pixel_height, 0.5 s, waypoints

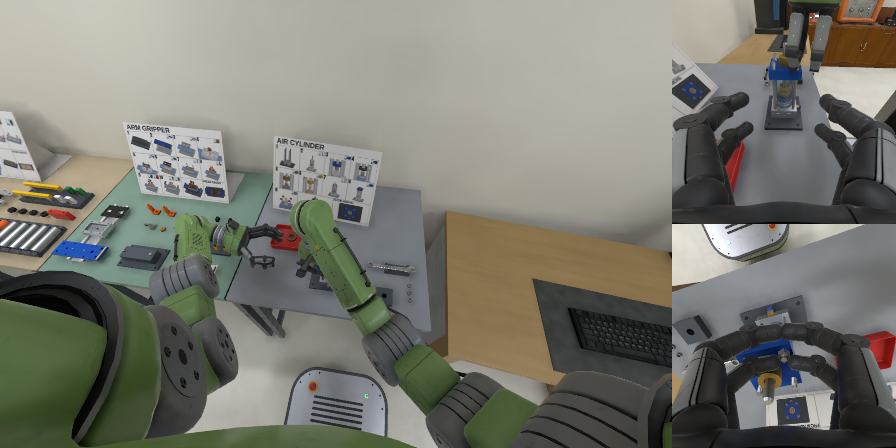R -52 678 324, 0 100 0, -92 0 39, 0, tips 18 -8 130, 18 5 130, -18 12 130, -18 -12 130. L -192 669 387, 96 26 -14, -14 0 -99, 72, tips 18 44 147, 18 -44 147, -18 -43 147, -18 44 146. Base. Camera 829, 0 81 59, 100 0 0

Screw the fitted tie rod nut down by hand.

R315265151500568500501t500505498i500492495m500492496r500510495 L274248160500500501499t500500500i500500500m500500500r500500501 B500500500
